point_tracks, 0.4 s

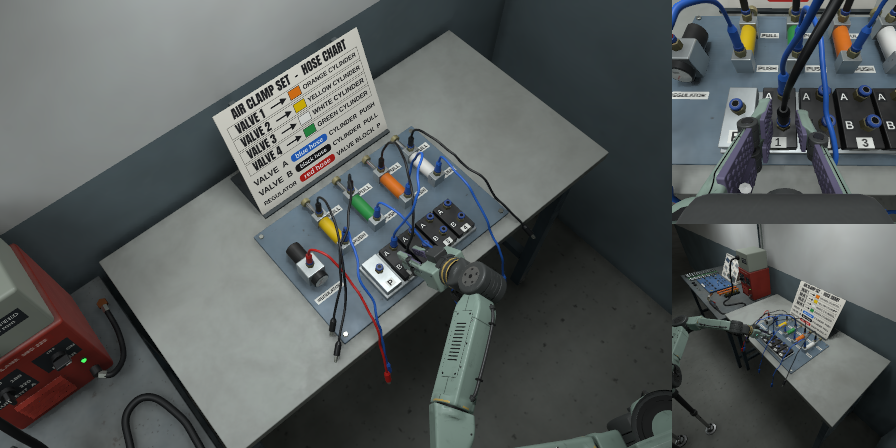R 174 73 1433, -44 -17 88, 78 -57 28, 25. Base. Camera 2236, -5 -49 -87
0: (443.0, 267.7, 1.327)
1: (404.3, 261.1, 1.426)
2: (419.2, 249.5, 1.439)
base: (0.000, 0.000, 0.000)

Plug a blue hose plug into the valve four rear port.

0: (472.8, 276.6, 1.271)
1: (430.1, 272.3, 1.370)
2: (444.5, 259.2, 1.384)
